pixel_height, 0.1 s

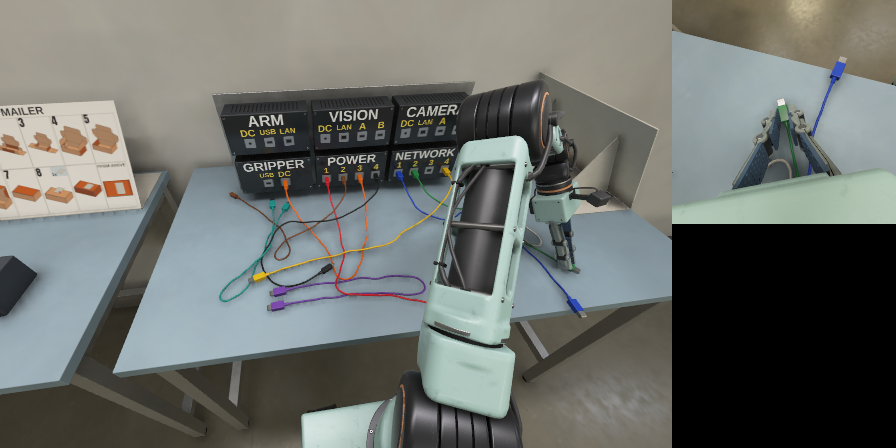R 561 534 413, 38 82 -43, -75 -1 -66, 15. Base. Head -8 45. Camera 558, 0 71 71, 100 0 0

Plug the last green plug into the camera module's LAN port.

R570248054500499500485 B500500500 E500501
